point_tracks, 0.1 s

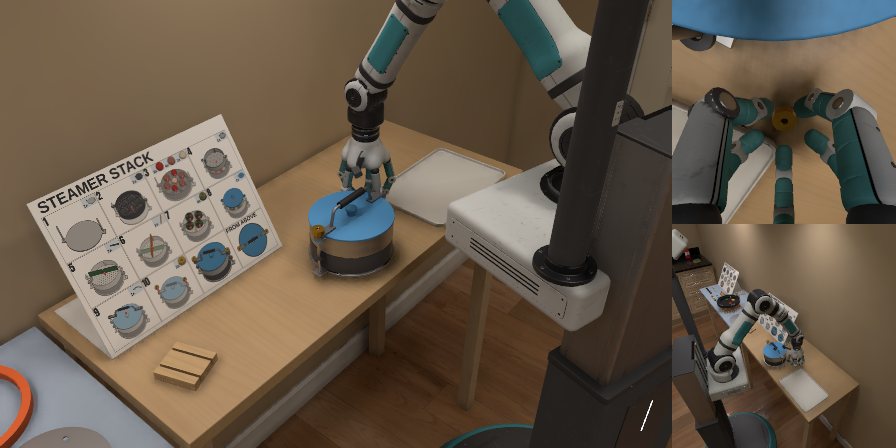R 66 -65 1548, 2 82 58, -40 -52 75, 42, tips 0 -29 146, 27 -9 146, 17 24 146, -17 23 146, -28 -9 146. Base. Camera 1763, -2 -81 -58
0: (364.5, 147.3, 1.479)
1: (370.4, 200.9, 1.525)
2: (358.5, 187.5, 1.571)
3: (0.000, -0.029, 0.146)
4: (0.027, -0.009, 0.146)
5: (0.017, 0.024, 0.146)
6: (-0.017, 0.023, 0.146)
7: (-0.028, -0.009, 0.146)
base: (0.000, 0.000, 0.000)

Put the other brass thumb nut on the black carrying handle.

0: (364.3, 152.0, 1.482)
1: (369.2, 204.6, 1.531)
2: (358.4, 191.9, 1.574)
3: (0.000, -0.025, 0.146)
4: (0.024, -0.007, 0.146)
5: (0.015, 0.021, 0.146)
6: (-0.014, 0.020, 0.146)
7: (-0.024, -0.008, 0.146)
